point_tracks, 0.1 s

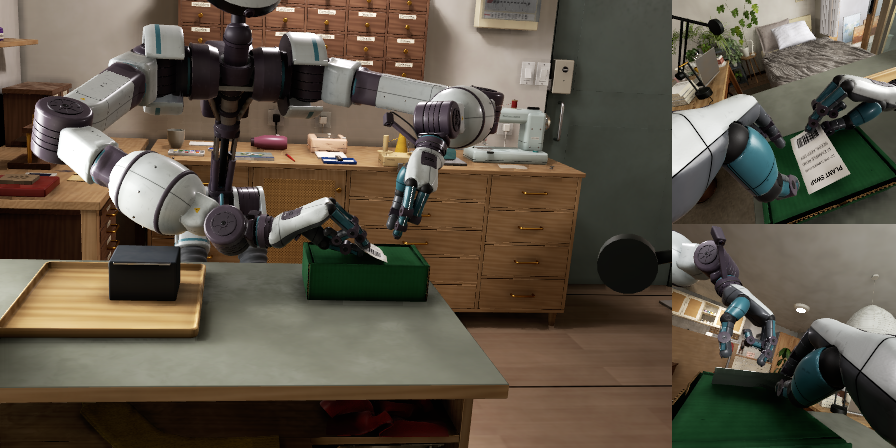R 43 43 1485, 81 54 22, 57 -68 -46, 0, tips 22 52 152, 25 67 154, 9 56 79. L 121 3 1543, -39 90 18, -11 -24 96, 31, tips 21 -23 153, 22 -93 155, 8 -55 93. Base. Camera 1361, 6 -97 -24
0: (306.4, 211.5, 1.459)
1: (354.5, 248.7, 1.489)
2: (360.6, 241.7, 1.480)
3: (0.022, 0.052, 0.152)
4: (0.025, 0.067, 0.154)
5: (0.009, 0.056, 0.079)
10: (419.5, 169.4, 1.521)
11: (392.9, 221.3, 1.568)
12: (397.6, 227.4, 1.519)
13: (0.021, -0.023, 0.153)
14: (0.022, -0.093, 0.155)
15: (0.008, -0.055, 0.093)
base: (0.000, 0.000, 0.000)

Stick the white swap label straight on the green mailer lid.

0: (306.6, 211.4, 1.459)
1: (354.6, 248.6, 1.490)
2: (360.7, 241.7, 1.480)
3: (0.024, 0.059, 0.150)
4: (0.026, 0.059, 0.151)
5: (0.009, 0.056, 0.078)
10: (409.1, 176.6, 1.523)
11: (382.8, 228.4, 1.568)
12: (386.8, 234.4, 1.519)
13: (0.021, -0.022, 0.153)
14: (0.021, -0.092, 0.155)
